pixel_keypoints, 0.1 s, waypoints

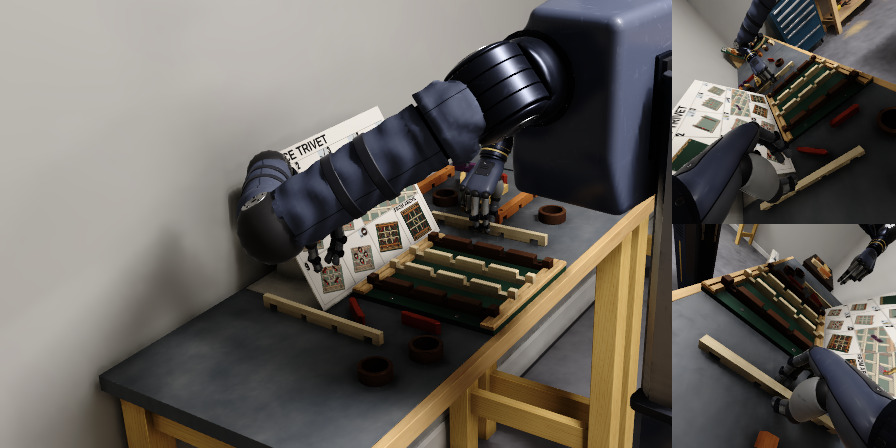R 323 -1 2097, 6 92 40, -58 36 -73, 18, tips 15 30 125, 23 63 126, 7 63 125, -10 40 66, -21 39 59. L -19 64 1717, 6 92 39, -62 34 -71, 23, tips 15 -28 124, 24 -65 125, 7 -66 125, -10 -40 66, -21 -39 59. Base. Camera 866, -6 -92 -39

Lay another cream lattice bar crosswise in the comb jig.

R649418500652493499645501501t500504500i500497500m500497500r500500500l499500500 L485458500482560501496547499t499499500i500500500m500500500r500501499l500500500
